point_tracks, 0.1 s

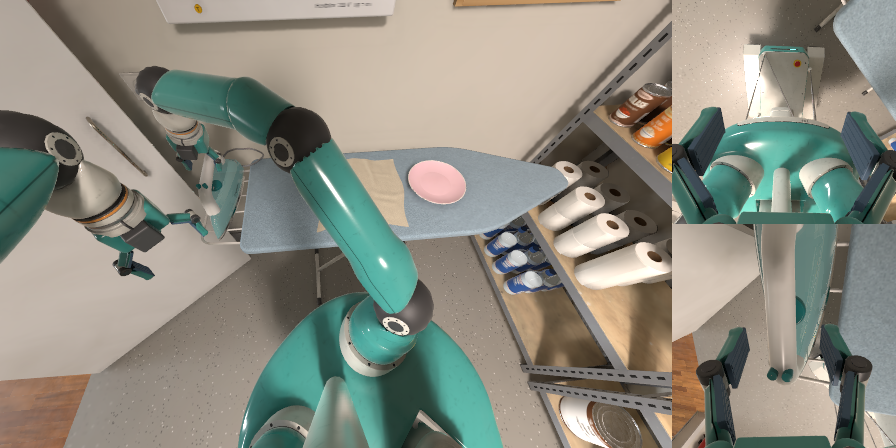R -360 -160 611, -23 33 92, 97 -2 25, 62. L -292 51 412, 0 50 86, 64 -66 39, 96. Camera 1477, 0 -50 -86
0: (186.3, 133.7, 0.501)
1: (185.9, 163.6, 0.601)
2: (219.4, 164.9, 0.621)
10: (123.0, 216.0, 0.308)
11: (203.7, 229.4, 0.434)
12: (145.9, 274.5, 0.389)

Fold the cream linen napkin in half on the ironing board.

0: (195.2, 126.1, 0.480)
1: (189.3, 160.0, 0.576)
2: (231.4, 159.6, 0.603)
10: (123.0, 215.9, 0.308)
11: (203.7, 229.3, 0.434)
12: (145.9, 274.4, 0.389)
